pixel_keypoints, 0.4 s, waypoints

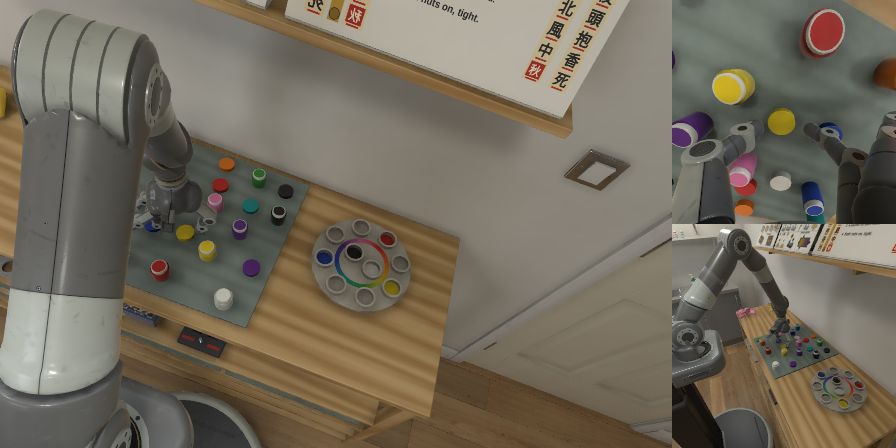R -365 5 982, -19 54 82, -98 -7 -18, 54, tips 0 -40 176, 30 125 157, 0 37 178, -30 125 157. Base. Camera 926, 19 -53 -82

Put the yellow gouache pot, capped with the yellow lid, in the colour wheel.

R341463513362507511332505512t500500500i500500500m500500500r500500500 B500500500
